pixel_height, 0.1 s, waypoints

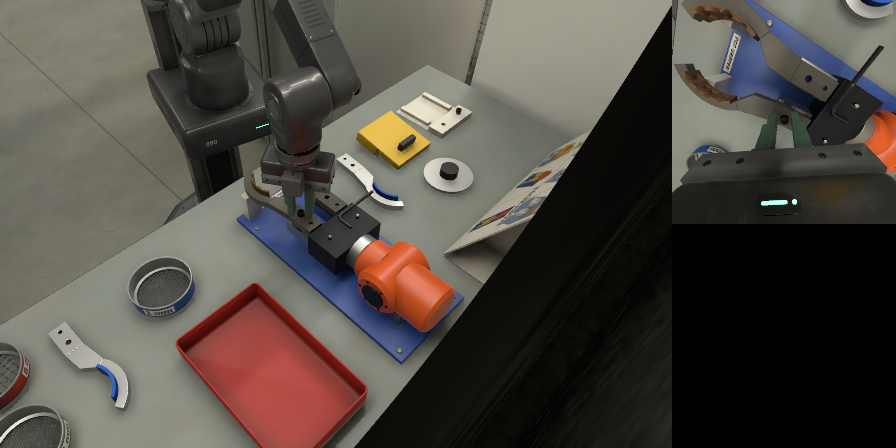R -51 623 567, 0 100 0, 98 0 -19, 20. Base. Camera 723, 1 76 65, 100 -2 0

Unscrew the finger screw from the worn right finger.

R300208099499575500500
